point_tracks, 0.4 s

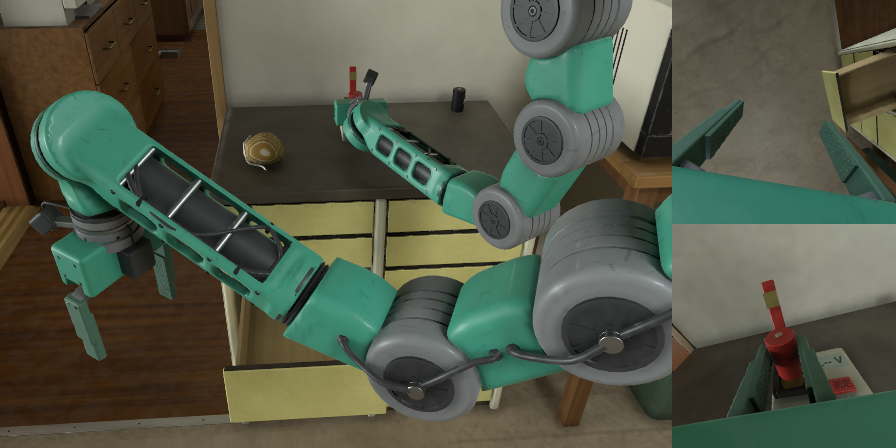R 45 -289 1408, -8 -39 92, 100 -5 7, 32. L -243 110 716, -2 79 61, 52 -52 68, 104. Base. Camera 953, 0 -84 -55
0: (360.1, 111.6, 1.298)
1: (343.1, 100.6, 1.406)
2: (364.9, 99.8, 1.410)
10: (110.8, 237.6, 0.643)
11: (168.6, 284.8, 0.759)
12: (90.6, 349.4, 0.674)
base: (0.000, 0.000, 0.000)

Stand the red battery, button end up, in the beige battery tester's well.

0: (359.5, 115.5, 1.303)
1: (349.3, 103.9, 1.412)
2: (357.7, 103.6, 1.413)
10: (110.9, 237.7, 0.643)
11: (168.7, 284.8, 0.759)
12: (90.8, 349.4, 0.674)
